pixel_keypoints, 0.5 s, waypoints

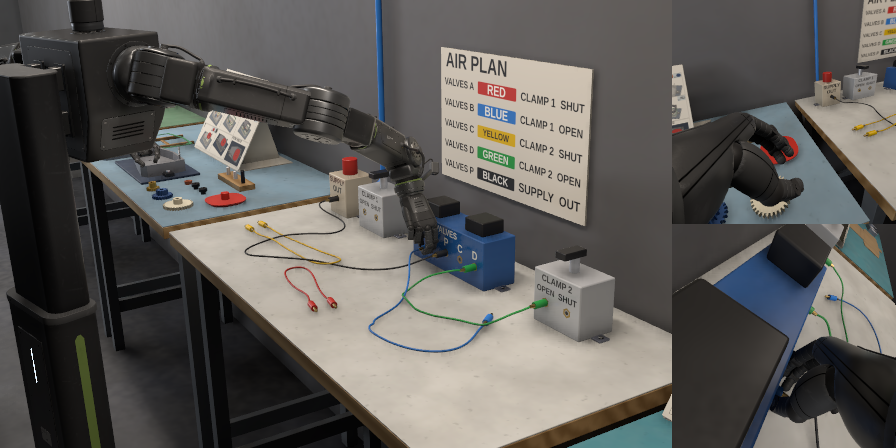R 190 46 1839, 2 83 56, 37 51 -78, 14, tips 12 28 105, 21 54 106, 5 54 105, -8 36 47, -18 35 42. L -498 -168 2264, 47 87 -13, -82 37 -44, 24, tips 13 -21 104, 20 -58 105, 6 -58 105, -8 -34 55, -18 -33 50. Base. Camera 688, -5 -95 -32

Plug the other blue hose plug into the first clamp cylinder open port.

R587457497581519499590535497t500497500i499502499m500501500r500499506l501498506 L293346500304409499323399501t499500500m500499500r500500499l500500500 B500500500
